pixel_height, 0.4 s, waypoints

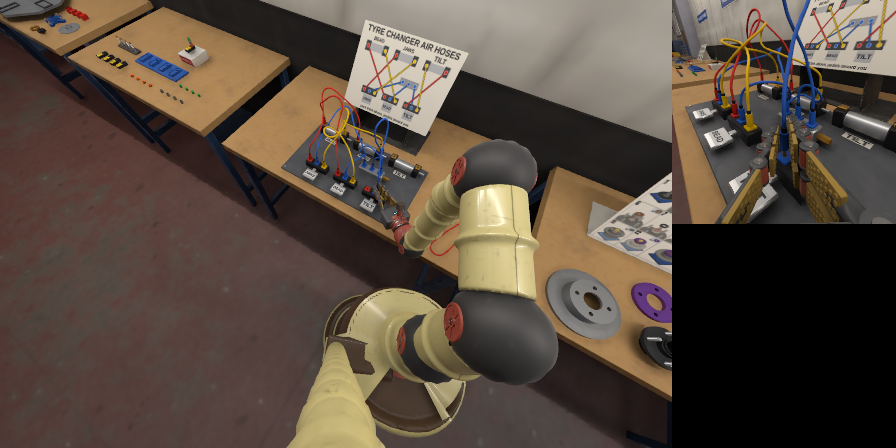R 171 763 503, -29 20 93, 95 -3 30, 12. Base. Camera 855, 0 91 42, 100 0 0

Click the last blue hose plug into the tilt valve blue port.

R377189086500500500488 B500500500
